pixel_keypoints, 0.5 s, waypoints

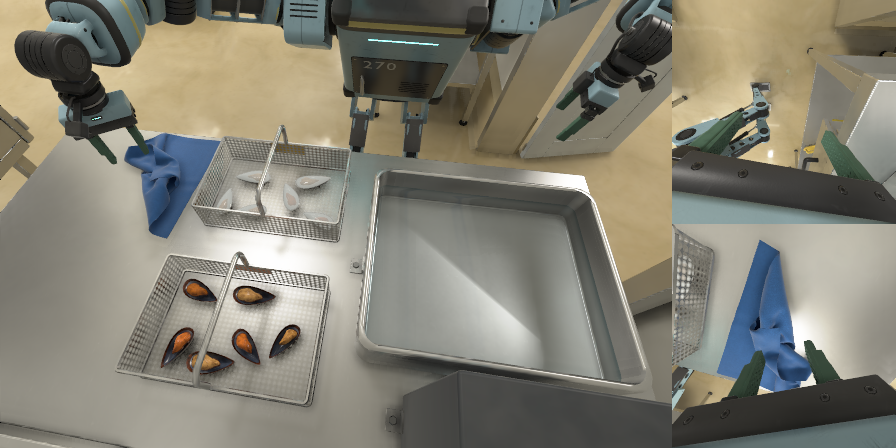R -442 -152 689, 1 54 84, -90 37 -22, 55. L 566 -260 808, -19 46 87, -33 80 -49, 110. Camera 1514, -1 -52 -85

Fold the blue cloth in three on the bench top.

R271340520316397522292417516 L769283500
